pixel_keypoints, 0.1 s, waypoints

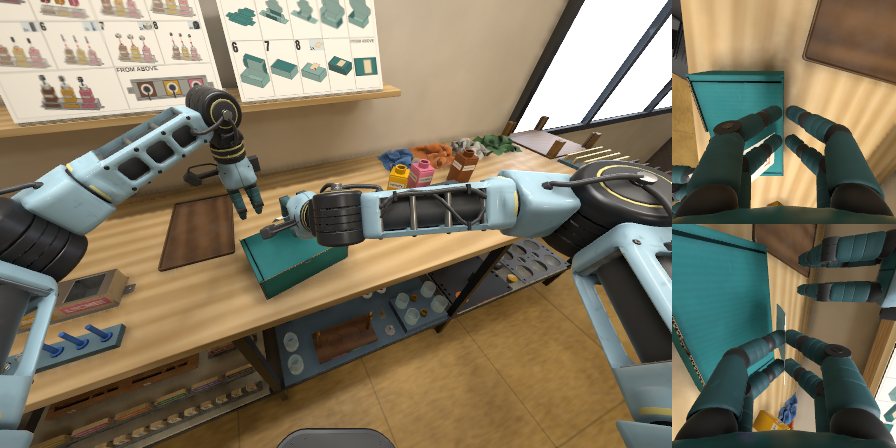R -91 -22 495, -43 -6 90, -30 -93 -21, 0, tips 18 -4 131, 19 7 131, -19 6 131, -19 -6 130. L -207 -35 533, 0 72 69, -55 -58 60, 3, tips 19 9 131, 19 -10 131, -19 -9 131, -19 9 131. Base. Head 0 43. Camera 495, 0 -73 -68

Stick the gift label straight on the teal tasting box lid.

R473486501457490500454478500t500511495i500482491m500484491r500513493 L397408499410471504414482496t500500500i500500500m500500500r500501500 B500500500 E495501
